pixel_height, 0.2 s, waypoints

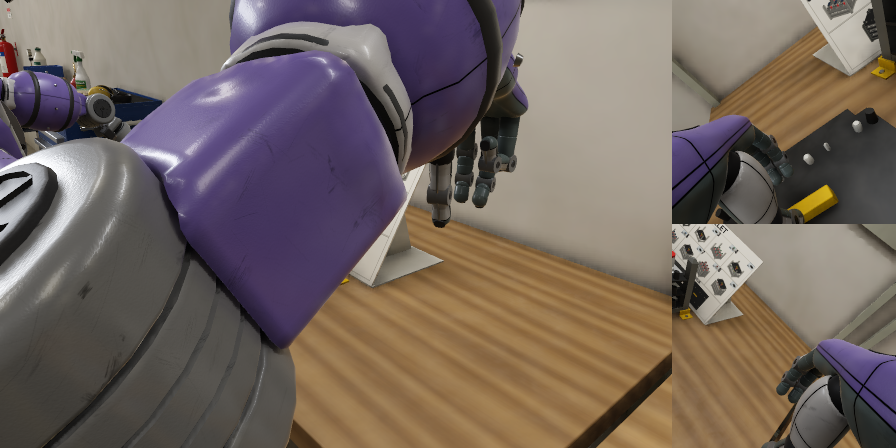R 106 143 433, 0 100 0, 56 0 83, 50, tips 15 14 124, 23 79 125, 6 80 126, -10 40 66. L -443 378 1217, 0 100 0, -79 0 -61, 34, tips 15 -23 124, 23 -71 125, 6 -71 125, -10 -40 66. Base. Camera 451, 0 36 93, 100 0 0

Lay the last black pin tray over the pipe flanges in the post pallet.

R456198307500500500501t500500500m500501500r500500500 L153190066500500500501t500500500i500500500m500499499r500501499 B500500500
